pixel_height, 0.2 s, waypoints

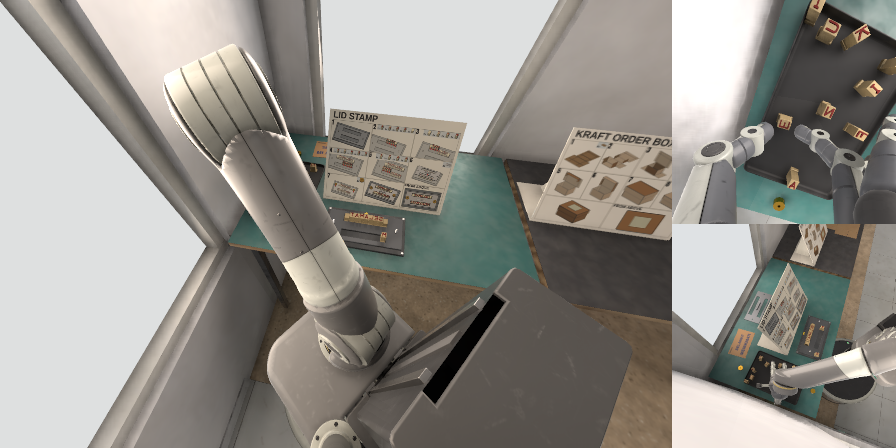R -244 608 635, -2 99 14, 99 0 11, 28, tips 0 -26 176, 30 125 157, 0 25 178, -30 122 159. Base. Head -42 54. Camera 679, 0 81 59, 100 0 0

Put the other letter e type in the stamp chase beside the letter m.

R268182055501501500499t500500500i500499500m500500500r500503498 B500500500
